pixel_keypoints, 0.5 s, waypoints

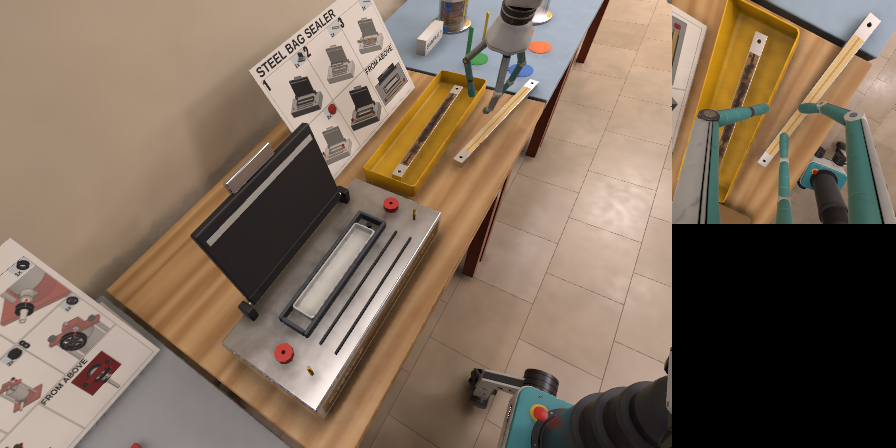R 348 -291 903, 6 47 88, 79 51 -33, 52, tips 0 -32 200, 28 16 199, -28 16 199. Base. Camera 1532, -13 -59 -79

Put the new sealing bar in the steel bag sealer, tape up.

R680252534652314527683330512t500500500i500500500m500500500 B500500500
